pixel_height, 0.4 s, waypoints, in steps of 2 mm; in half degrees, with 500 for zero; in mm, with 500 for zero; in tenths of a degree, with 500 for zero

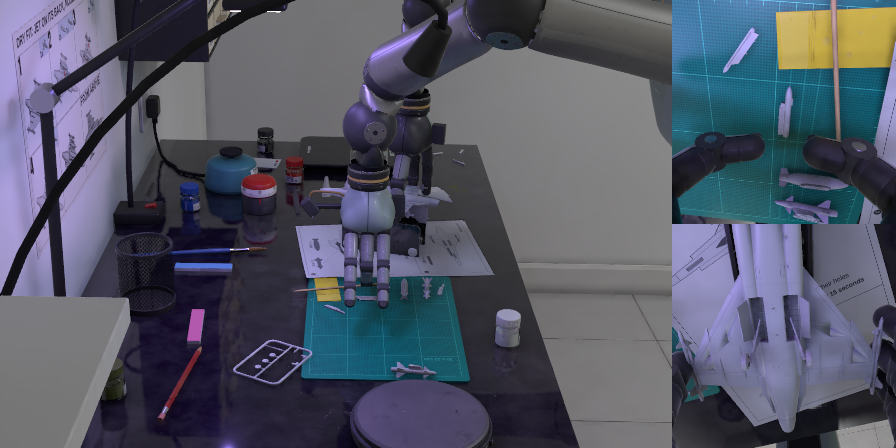R 121 637 1537, -2 100 -2, 27 2 96, 114, tips 0 -69 145, 23 63 147, 0 63 147, -23 66 146. L 54 690 1349, 0 100 -7, 2 7 100, 22, tips 0 20 129, 23 -103 129, 0 -19 130, -23 -101 131. Base. Camera 1476, 1 41 91, 100 -1 0

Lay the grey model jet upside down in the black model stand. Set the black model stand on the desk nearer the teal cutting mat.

R403212407501500500485t500508502i500496501m500495501r500495501 L365279393500500500501t500500500i500500500m500500500r500497497 B500500500
